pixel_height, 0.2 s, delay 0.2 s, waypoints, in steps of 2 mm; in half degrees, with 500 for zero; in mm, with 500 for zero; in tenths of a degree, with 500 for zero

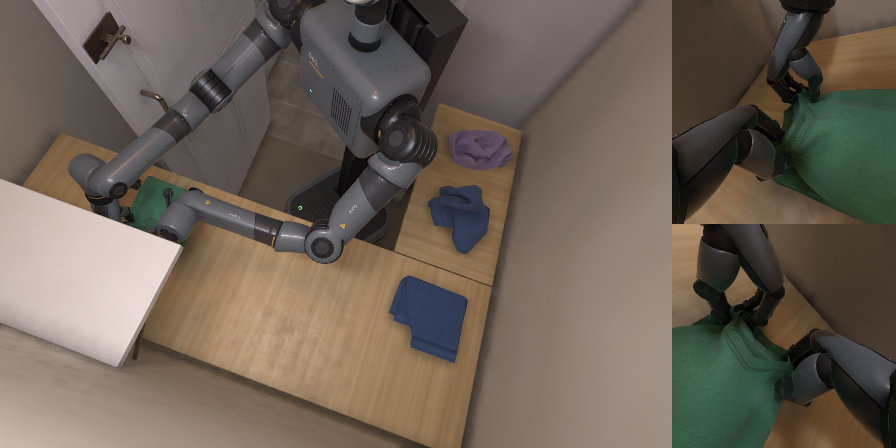R -511 1022 346, 2 97 26, -17 26 -95, 6, tips 16 38 122, 25 60 124, 6 61 125, -13 55 121. L -405 1021 302, 2 97 26, 90 -12 41, 3, tips 17 -42 121, 25 -61 124, 6 -62 124, -13 -57 121. Base. Camera 1887, 8 94 33, 100 -8 0

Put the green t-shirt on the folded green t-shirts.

R127225432496500501519t501485501i501509500m500507499r499513500 L162239433493499501525t499521503i501491501m500492501r499488500 B500500500
